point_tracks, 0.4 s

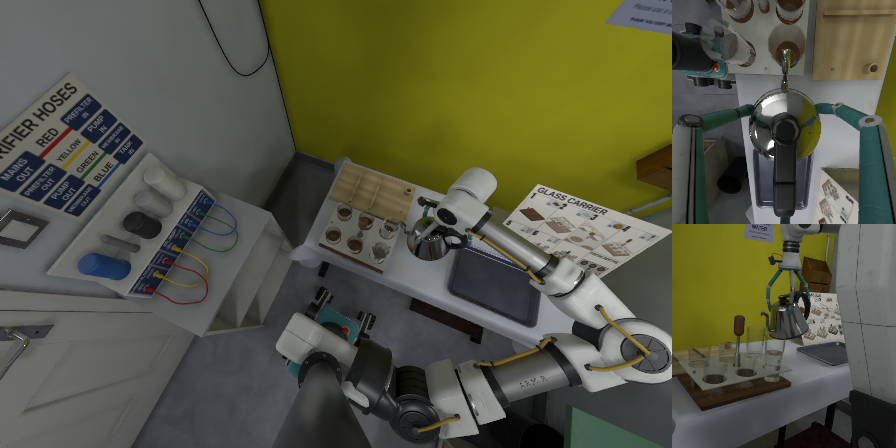R 322 29 818, 2 38 93, 80 -57 21, 146, tips 0 -56 199, 50 29 200, -106 64 182. Base. Camera 995, -1 -36 -93
0: (442.1, 217.3, 0.707)
1: (410.8, 245.3, 0.800)
2: (445.2, 217.8, 0.835)
3: (0.000, -0.056, 0.199)
4: (0.050, 0.029, 0.200)
5: (-0.106, 0.064, 0.182)
base: (0.000, 0.000, 0.000)

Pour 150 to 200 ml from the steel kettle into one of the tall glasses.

0: (442.4, 216.7, 0.704)
1: (412.6, 243.6, 0.799)
2: (443.9, 218.5, 0.831)
3: (0.000, -0.009, 0.190)
4: (-0.008, -0.005, 0.183)
5: (-0.046, 0.026, 0.200)
